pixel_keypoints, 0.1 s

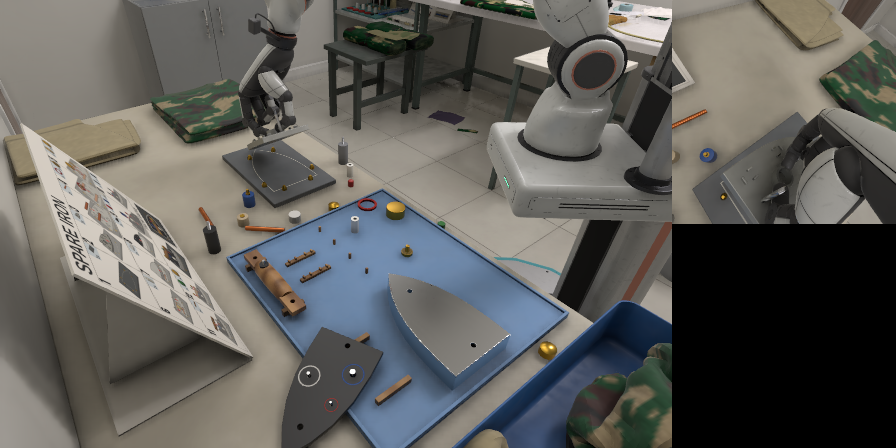R -139 -203 997, 28 93 24, -79 8 61, 10, tips 25 44 154, 26 86 157, 9 64 89, -14 61 79, -31 59 72. Base. Camera 551, -2 -79 -61

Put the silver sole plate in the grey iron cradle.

R421285496440363504435365498t503517493i502482490m500500500r500500500l501500500
